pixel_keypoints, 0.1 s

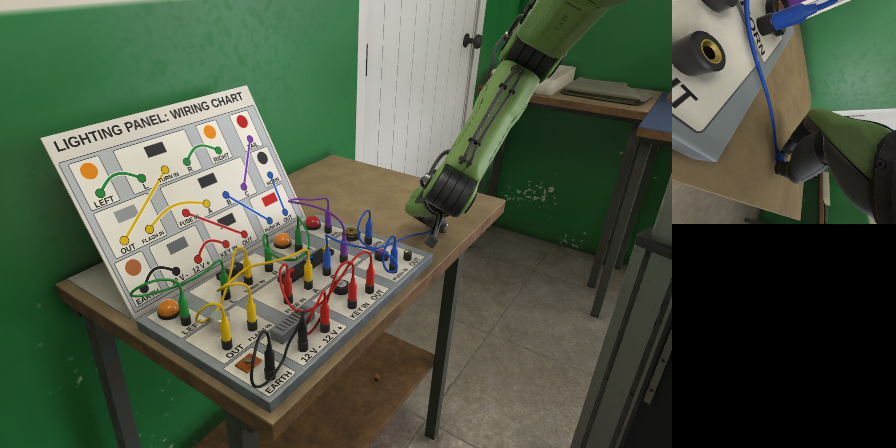R 207 6 1058, 51 43 74, -66 -36 66, 0, tips 15 39 124, 15 60 127, 7 44 66, -10 42 58. Camera 1332, 1 -88 -47

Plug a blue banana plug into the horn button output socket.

R577463500604506500596501500t504527488i507468485m500500497r500500499
